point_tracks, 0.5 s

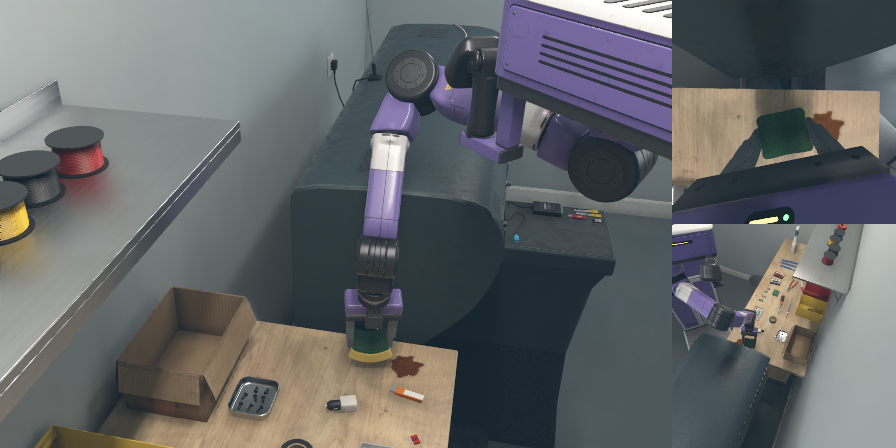R 71 244 1458, -2 70 71, 100 -1 3, 71. Camera 1003, 1 -86 -50
0: (372.2, 303.6, 1.373)
1: (347.3, 339.2, 1.457)
2: (390.5, 338.7, 1.460)

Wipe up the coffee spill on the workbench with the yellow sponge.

0: (376.1, 309.2, 1.378)
1: (351.4, 344.5, 1.462)
2: (394.0, 343.8, 1.465)
